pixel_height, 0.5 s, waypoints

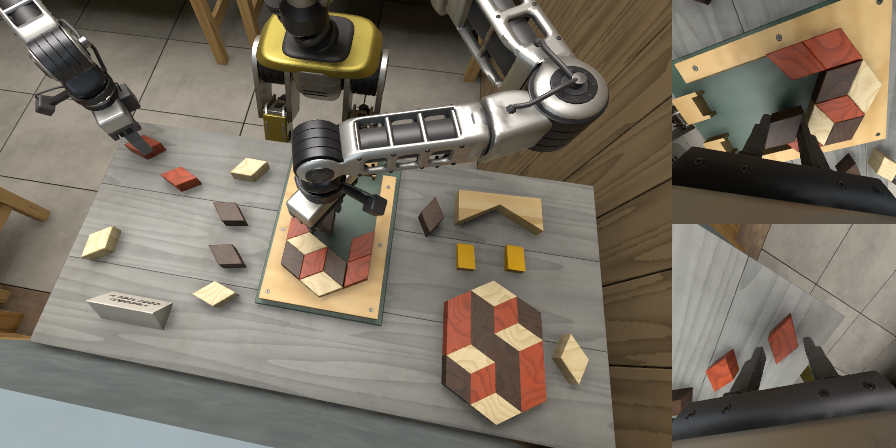R -416 593 414, 0 100 0, -53 0 85, 53. L -30 572 229, 0 100 0, -65 1 -76, 37. Base. Camera 641, -2 94 35, 100 2 0

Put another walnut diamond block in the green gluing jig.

R142141033500500500500 L325219045500501500490 B500500500
